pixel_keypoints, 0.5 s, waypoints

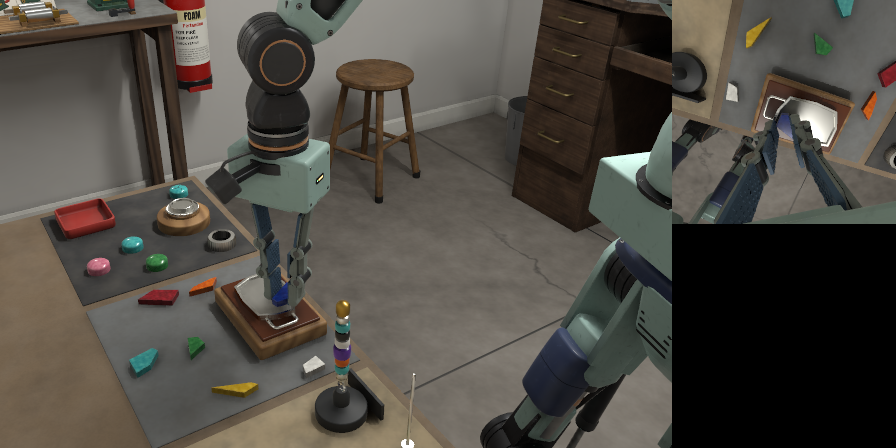R -62 71 809, -1 85 52, -91 -22 35, 19. Base. Camera 548, 1 -85 -52

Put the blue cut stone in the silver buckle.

R445468505461603506437592504 B500500500
